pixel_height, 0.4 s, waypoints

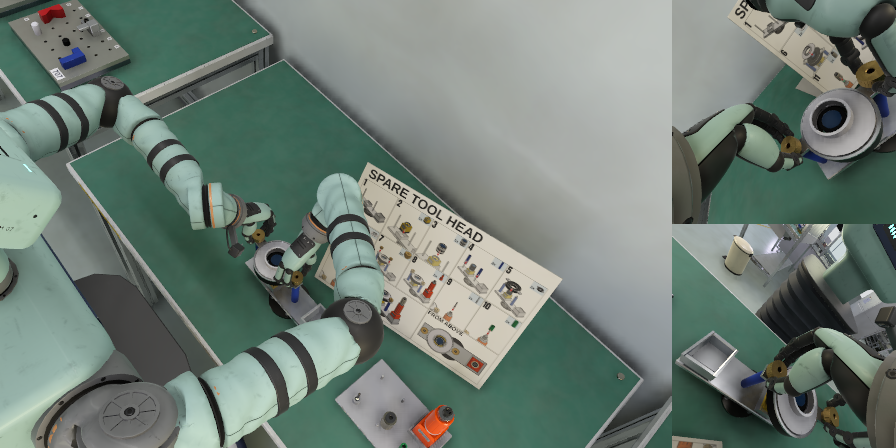R 14 946 497, 0 100 0, -80 0 -60, 22, tips 13 22 105, 20 56 106, 6 56 105. L -68 946 591, -1 100 0, -73 0 -69, 22, tips 13 -22 105, 20 -56 106, 6 -56 105. Base. Camera 1080, 8 83 55, 100 -10 0

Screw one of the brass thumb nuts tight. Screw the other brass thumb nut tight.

R295276133500500500483t501514497i499492498m499494498 L257234133500500500483t501486496i499507498m499506498 B500500500
